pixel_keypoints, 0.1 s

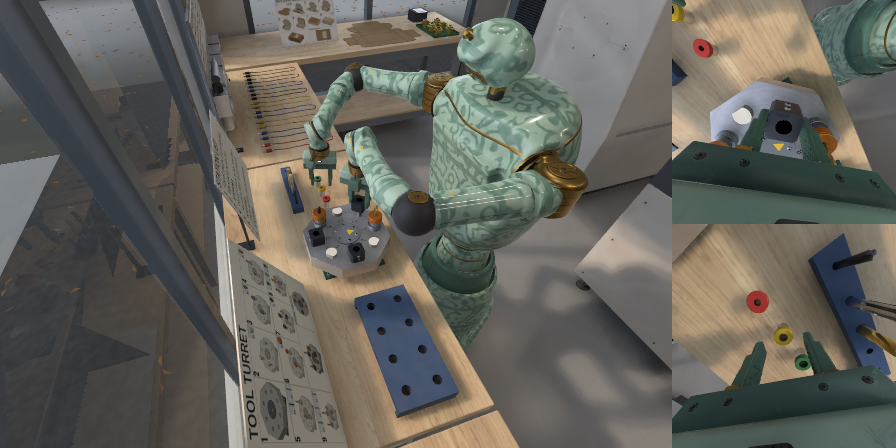R -53 -154 1188, 2 69 73, -100 -4 6, 52. L 73 -69 1012, 3 68 73, 88 32 -34, 42. Base. Camera 1621, -3 -69 -73

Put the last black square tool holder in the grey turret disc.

R483394500 L523425510529474511514467507 B500500500
